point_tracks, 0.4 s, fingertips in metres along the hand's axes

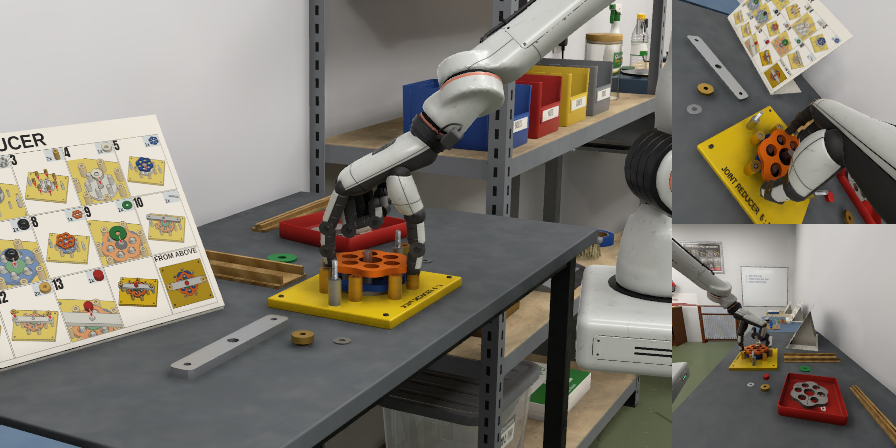R 52 51 1639, 0 96 27, -98 -5 17, 69, tips 24 5 177, 22 127 178, 9 64 89, -14 61 80, -31 59 72. Base. Camera 501, 0 -97 -24
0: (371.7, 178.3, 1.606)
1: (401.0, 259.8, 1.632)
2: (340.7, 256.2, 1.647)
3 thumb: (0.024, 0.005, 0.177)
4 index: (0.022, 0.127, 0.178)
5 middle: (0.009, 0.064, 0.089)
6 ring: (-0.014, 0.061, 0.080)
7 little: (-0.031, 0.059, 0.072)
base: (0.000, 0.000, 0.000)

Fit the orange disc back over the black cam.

0: (368.8, 177.7, 1.606)
1: (393.1, 259.0, 1.633)
2: (342.7, 256.0, 1.646)
3 thumb: (0.024, 0.045, 0.174)
4 index: (0.024, 0.089, 0.175)
5 middle: (0.009, 0.065, 0.089)
7 little: (-0.030, 0.059, 0.073)
